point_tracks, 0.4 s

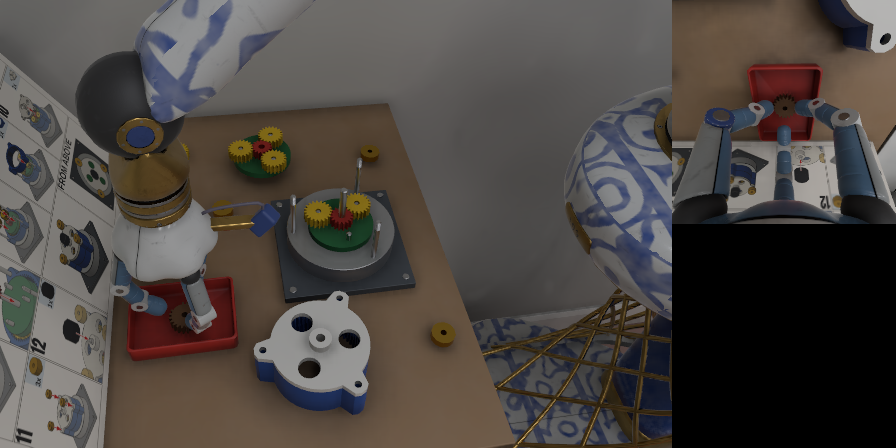R -159 79 618, -6 65 76, -35 70 -63, 30, tips 0 -23 146, 20 12 146, -20 12 146. Base. Camera 565, 5 -66 -75
0: (161.2, 224.3, 0.527)
1: (192.3, 281.8, 0.634)
2: (167.7, 319.5, 0.603)
3: (0.000, -0.023, 0.146)
4: (0.020, 0.012, 0.146)
5: (-0.020, 0.012, 0.146)
base: (0.000, 0.000, 0.000)

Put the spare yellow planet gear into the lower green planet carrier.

0: (155.3, 157.4, 0.559)
1: (187.9, 220.5, 0.667)
2: (160.5, 258.6, 0.631)
3: (0.000, -0.027, 0.146)
4: (0.023, 0.014, 0.146)
5: (-0.023, 0.013, 0.146)
